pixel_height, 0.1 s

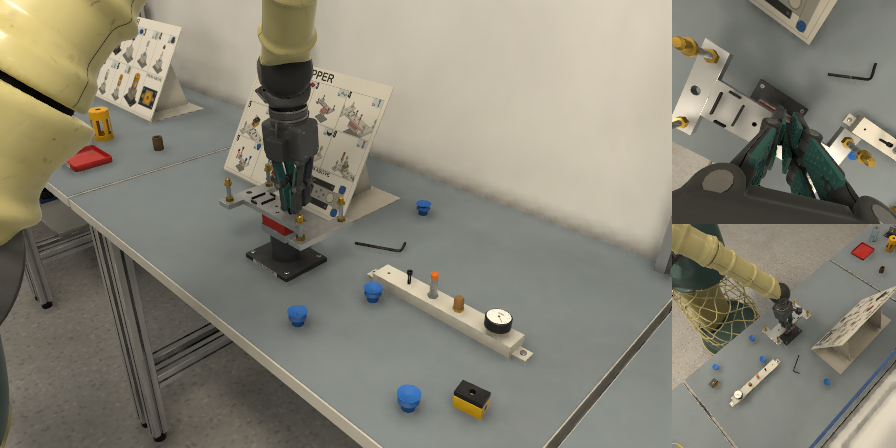R -74 447 904, 3 100 6, 87 1 -50, 8. Camera 576, 0 48 87, 100 1 0

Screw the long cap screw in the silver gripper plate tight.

R297199128499556499492
